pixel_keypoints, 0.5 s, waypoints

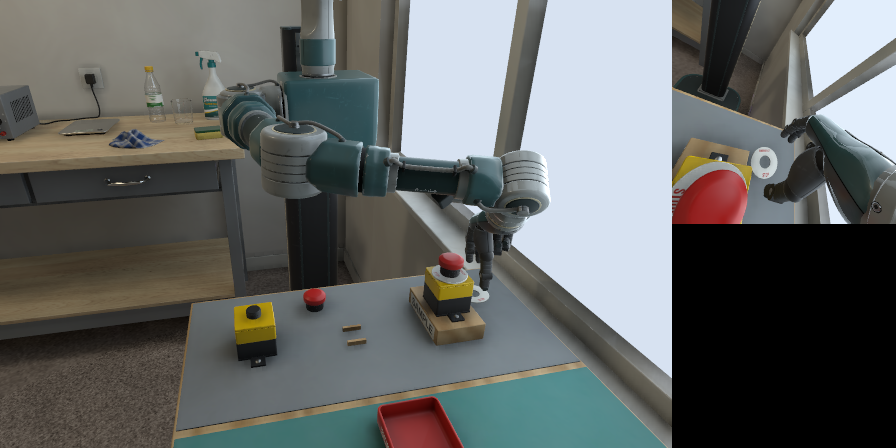R 254 79 775, 3 91 42, 10 -42 90, 75, tips 15 2 124, 24 92 126, 6 91 125, -10 41 66, -21 39 60. Base. Camera 465, 0 -90 -44

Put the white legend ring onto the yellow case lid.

R650479504645592508636552501t500500500m500500500r500500500l500500500 B500500500
